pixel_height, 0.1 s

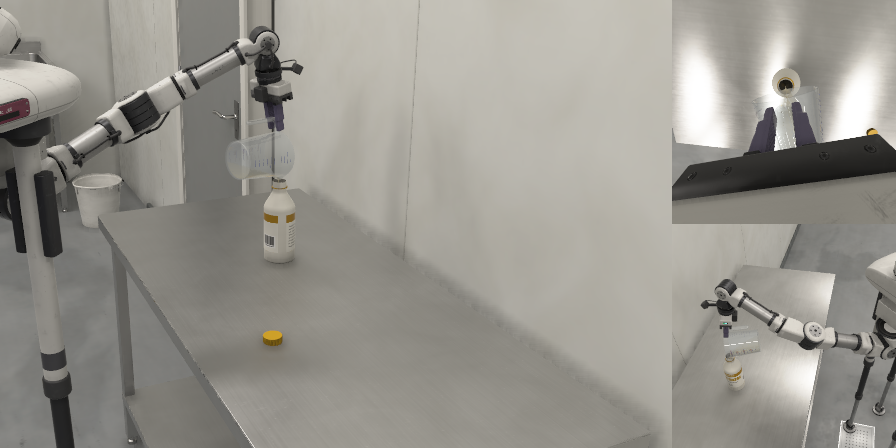R -144 515 2085, 12 99 12, 72 0 -70, 22. Camera 899, 1 35 94, 100 -3 0

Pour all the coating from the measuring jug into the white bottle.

R275123385499500501478
